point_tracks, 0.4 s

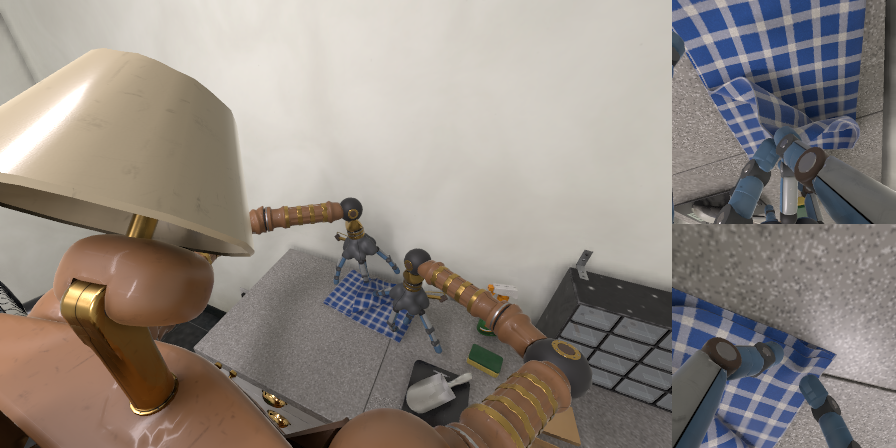R 240 353 1076, -4 84 54, -80 30 -52, 30, tips 0 -14 179, 148 0 155, 0 35 179, -148 0 155. L 114 195 1136, 23 86 45, 2 -46 89, 0, tips 0 1 180, 116 0 177, 1 -16 180, -116 0 177. Camera 1837, 1 -83 -55
0: (407.8, 298.0, 1.011)
1: (406.9, 318.5, 1.089)
2: (397.4, 325.0, 1.063)
3: (0.000, -0.014, 0.179)
4: (0.148, 0.000, 0.155)
5: (0.000, 0.035, 0.179)
6: (-0.148, 0.000, 0.155)
10: (358.9, 248.5, 1.083)
11: (364.9, 273.1, 1.145)
12: (365.3, 276.4, 1.128)
13: (0.000, 0.001, 0.180)
14: (0.116, 0.000, 0.177)
15: (0.001, -0.016, 0.180)
16: (-0.116, 0.000, 0.177)

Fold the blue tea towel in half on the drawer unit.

0: (409.6, 300.5, 1.018)
1: (409.3, 321.7, 1.092)
2: (397.9, 326.1, 1.073)
10: (358.9, 248.5, 1.083)
11: (364.9, 273.2, 1.145)
12: (365.2, 276.4, 1.128)
13: (0.000, -0.028, 0.160)
14: (0.115, 0.000, 0.177)
15: (0.000, 0.024, 0.150)
